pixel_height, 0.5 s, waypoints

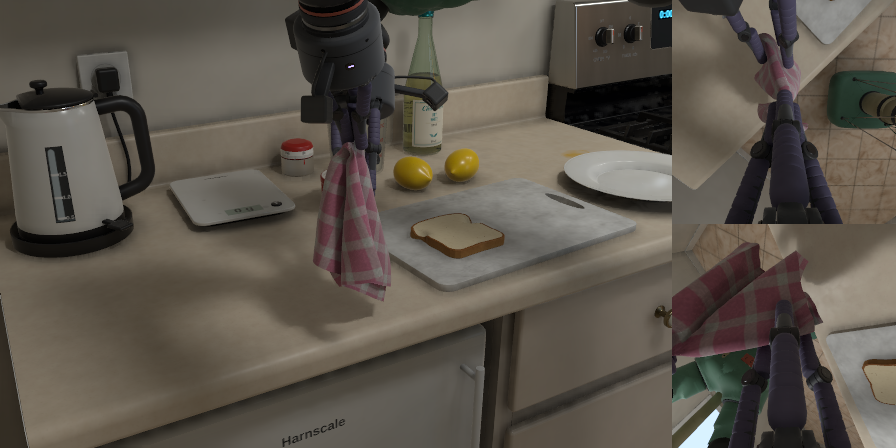R 25 293 809, -2 83 -56, -49 48 73, 28. L 16 216 749, 13 90 41, 97 -21 16, 4. Camera 443, -1 39 92, 100 2 0

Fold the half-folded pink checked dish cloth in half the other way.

R360183150500500500494 L355135227500500500496
